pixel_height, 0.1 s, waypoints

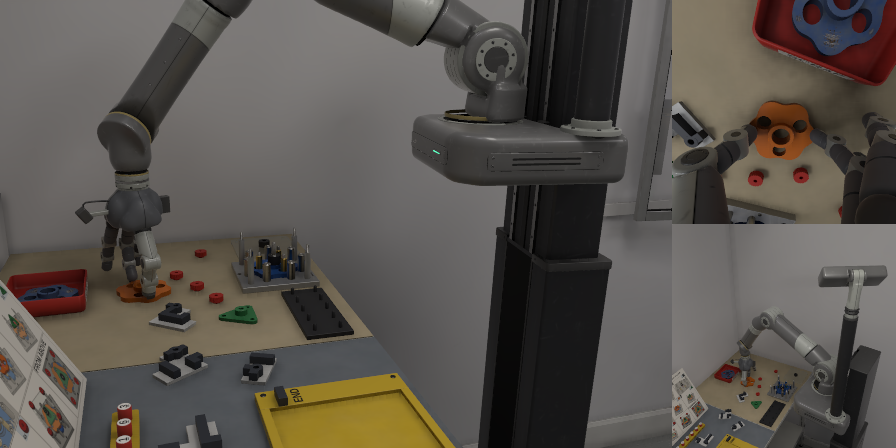R -362 437 1128, 0 100 0, -57 0 82, 71, tips 0 -49 176, 30 107 170, 0 46 178, -30 107 171. Base. Camera 467, 0 28 96, 100 -2 0

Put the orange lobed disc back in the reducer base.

R137258068500499500485t500511498i500491506m500483497r500494503 B500500500
